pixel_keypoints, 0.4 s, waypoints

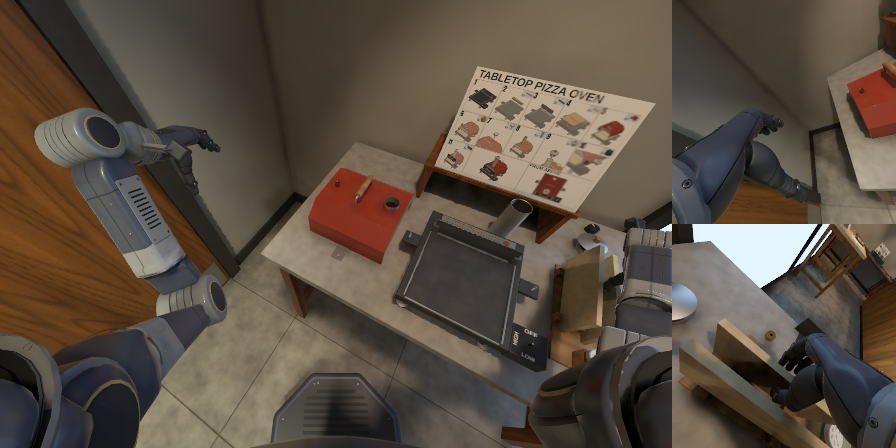R 734 188 680, -7 56 83, 92 35 -16, 34, tips 15 22 124, 20 72 126, 4 71 125, -13 72 122, -28 74 109. L -295 -126 574, 4 42 91, -17 90 -41, 96, tips 15 12 123, 21 -106 124, 4 -106 125, -13 -107 122, -28 -104 102. Base. Head 0 53. Camera 763, 0 -59 -80

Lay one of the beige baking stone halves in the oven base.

R824578500766600498782608502t500507500i501488499m500491500r500491500l500491500 L335354500 B500500500 E500500
